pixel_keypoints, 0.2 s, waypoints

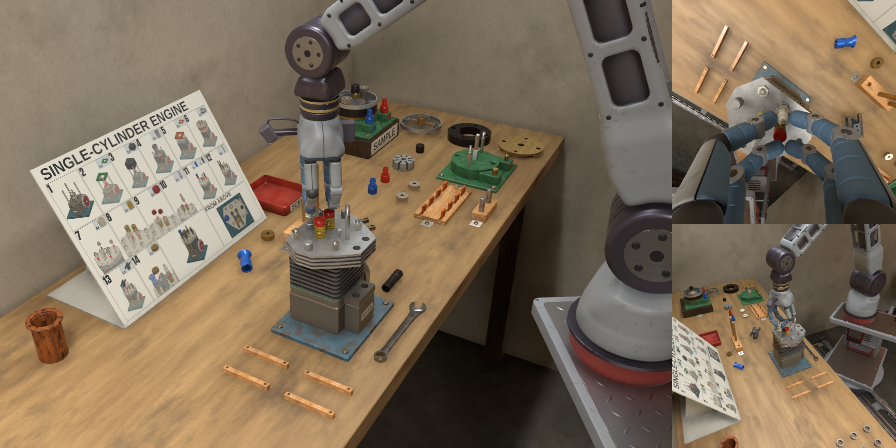R -24 -37 1106, 0 85 52, -14 -51 85, 12, tips 19 -14 144, 18 14 145, -18 8 143, -18 -8 143. Base. Camera 761, 0 -86 -52

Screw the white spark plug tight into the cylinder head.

R481358507487466511477456503t500500500i500500500m500500500r500500500 B500500500
